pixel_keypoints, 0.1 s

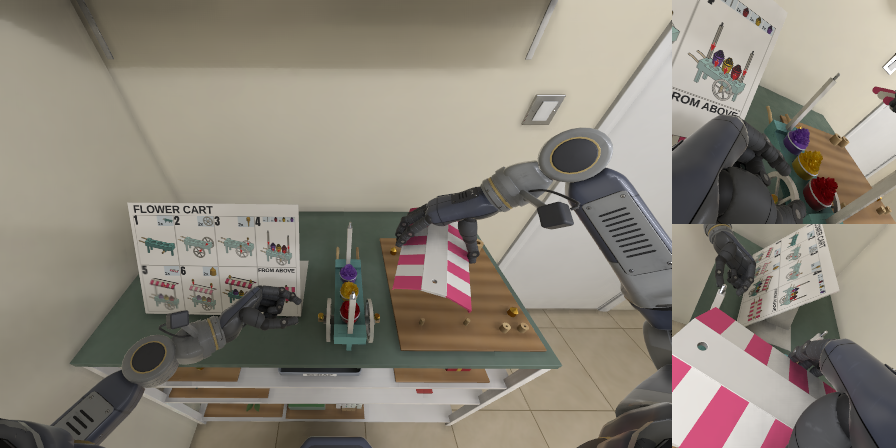R 191 51 457, -4 77 63, -94 -24 23, 96, tips 15 -20 119, 21 113 120, 4 113 122, -13 113 119, -28 105 102. L -89 179 487, 97 21 16, -2 66 -75, 14, tips 15 -26 124, 15 -68 126, 7 -44 74, -10 -40 66, -22 -40 59. Base. Head 0 41. Camera 606, 0 -75 -66

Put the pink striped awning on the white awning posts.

R603457497616543506554527488t499510503i499490503m500495501r500496502 L397613500455641495458614505t500500500i500500500m499500500r500500500l500500500 B500500500
